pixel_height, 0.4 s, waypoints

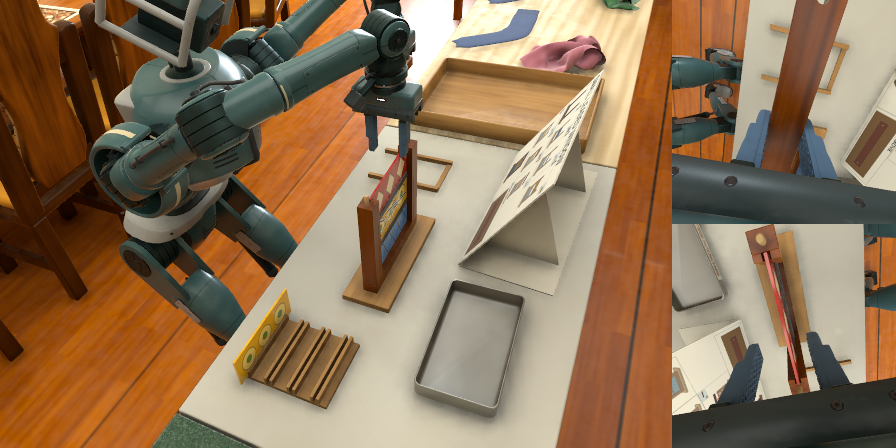R 42 596 853, 0 100 -1, -90 0 44, 47. L 60 631 1139, 0 100 -1, 90 0 -43, 29. Base. Camera 887, -6 67 74, 100 9 0

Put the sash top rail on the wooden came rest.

R388146286500500499500 L388117146501500500471 B500500500
